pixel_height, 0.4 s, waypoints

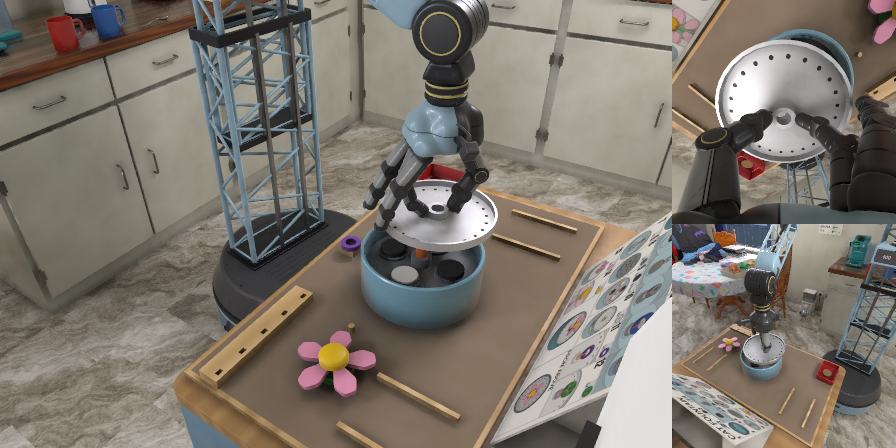R 143 488 742, 0 100 0, -98 0 -17, 30, tips 0 -28 176, 30 100 174, 0 25 178, -30 104 173. Camera 666, -2 58 82, 100 4 0

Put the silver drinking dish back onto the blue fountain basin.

R423212168500500500485t500505499i500500500m500493498r500500500
